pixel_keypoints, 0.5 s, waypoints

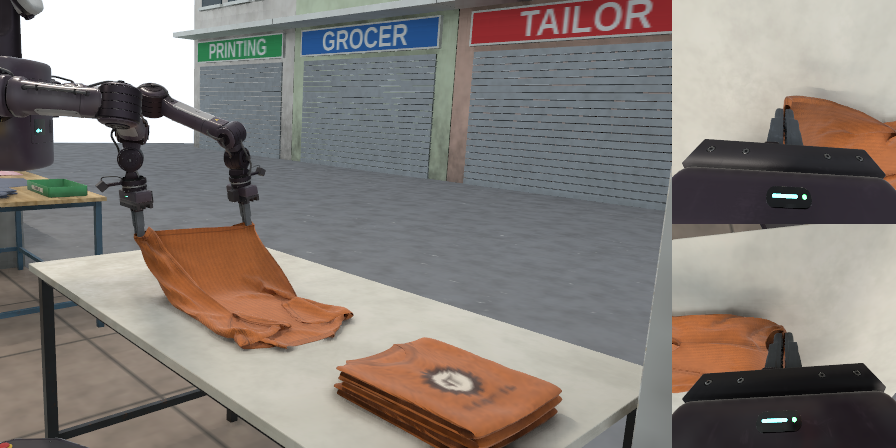R -552 22 1700, 4 97 25, -68 -16 72, 3. L -287 -9 1945, 10 95 31, 68 16 -72, 2. Base. Camera 524, 5 -98 -18

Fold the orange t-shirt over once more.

R298453504304516506302514502 L403445504411499505408499502 B500500500
